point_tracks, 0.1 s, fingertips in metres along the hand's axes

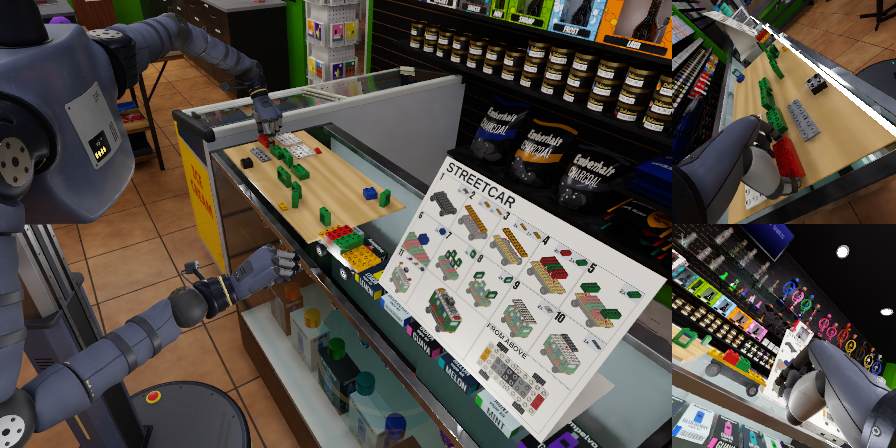R -77 89 915, 77 18 61, 45 -83 -32, 0, tips 21 44 80, 18 47 124, 6 43 74, -10 40 66, -22 39 60. L -231 -279 1517, 0 82 58, -54 -49 69, 34, tips 15 -13 124, 15 -80 125, 6 -44 70, -10 -40 62, -21 -39 56. Base. Camera 674, 0 -82 -58
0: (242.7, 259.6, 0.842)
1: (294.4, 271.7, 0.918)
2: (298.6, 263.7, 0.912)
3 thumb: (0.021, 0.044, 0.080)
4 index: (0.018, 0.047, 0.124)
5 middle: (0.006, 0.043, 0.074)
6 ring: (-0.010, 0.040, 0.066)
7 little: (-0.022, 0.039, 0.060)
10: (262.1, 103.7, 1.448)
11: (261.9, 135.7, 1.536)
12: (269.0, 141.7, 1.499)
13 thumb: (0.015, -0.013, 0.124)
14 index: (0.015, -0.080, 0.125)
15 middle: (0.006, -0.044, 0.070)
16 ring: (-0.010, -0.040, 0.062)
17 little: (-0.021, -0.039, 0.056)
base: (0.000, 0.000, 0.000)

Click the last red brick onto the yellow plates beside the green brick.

0: (242.6, 259.7, 0.842)
1: (294.3, 271.8, 0.918)
2: (298.6, 263.8, 0.912)
3 thumb: (0.021, 0.045, 0.080)
4 index: (0.017, 0.048, 0.125)
10: (261.6, 97.6, 1.437)
11: (262.3, 131.0, 1.520)
12: (267.6, 135.4, 1.492)
13 thumb: (0.016, -0.022, 0.124)
14 index: (0.016, -0.072, 0.125)
15 middle: (0.006, -0.044, 0.068)
16 ring: (-0.010, -0.040, 0.060)
17 little: (-0.020, -0.040, 0.055)
